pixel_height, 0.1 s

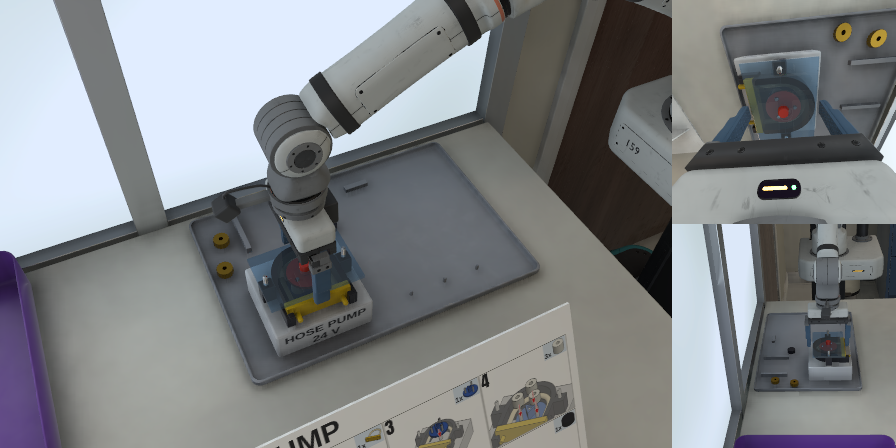R -50 699 544, 1 100 1, -42 0 91, 100. Camera 794, -1 75 66, 100 1 0

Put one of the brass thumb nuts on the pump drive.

R298252111500500500460
